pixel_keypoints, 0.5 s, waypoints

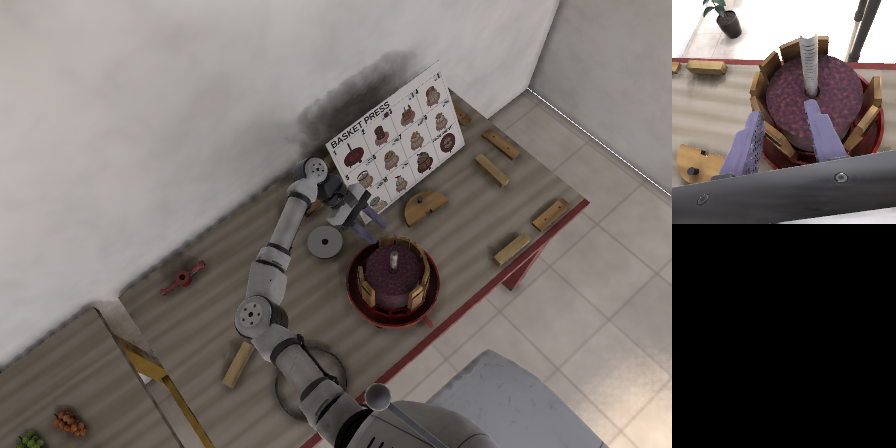R 99 19 1308, 71 63 32, -53 78 -34, 39. Base. Camera 2147, -8 -44 -90

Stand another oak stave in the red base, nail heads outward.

R505464500 B509427500
